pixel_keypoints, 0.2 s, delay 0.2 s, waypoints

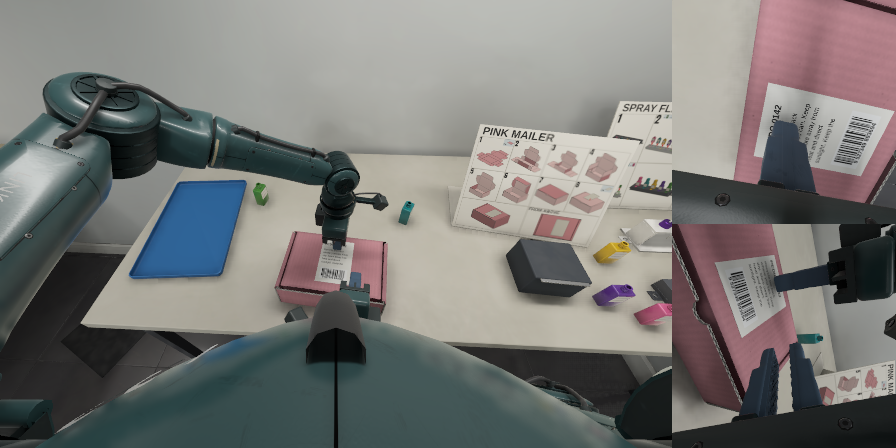R 37 113 502, 13 -40 91, 7 -91 -41, 12. L 4 47 611, 0 64 77, -15 76 -64, 0. Base. Head 0 50. Camera 593, 0 -64 -77

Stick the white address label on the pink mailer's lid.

R557612501550575509554552518 L499494483498549485499539486 B500500500 E501500
